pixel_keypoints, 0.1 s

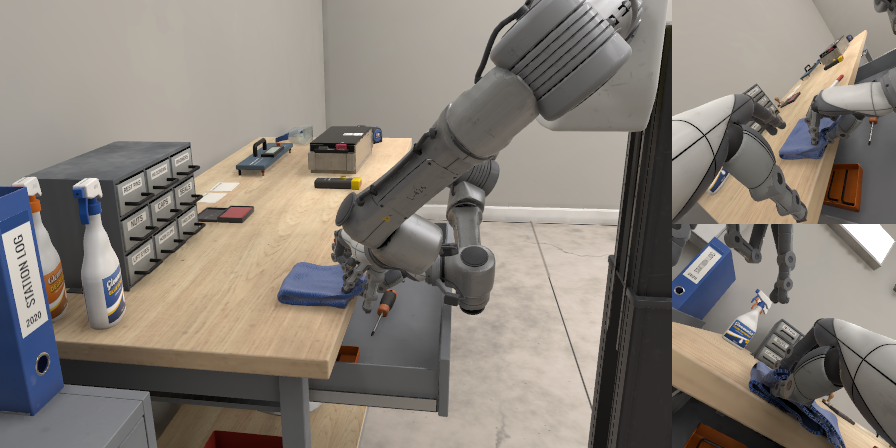R 30 121 1219, -76 56 34, -63 -77 -14, 0, tips 17 40 136, 28 56 136, 6 56 136, -11 46 60. L 36 92 1086, -18 71 68, 39 69 -61, 102, tips 9 8 134, 26 -110 135, 7 -110 136, -11 -43 71. Camera 688, -3 -95 -32

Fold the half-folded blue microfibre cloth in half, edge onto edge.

R564542500522604501507579499t497485499i500519501m501519500r500497507 L535505500533613505508546495t502490500i500510500m500511499r500500500
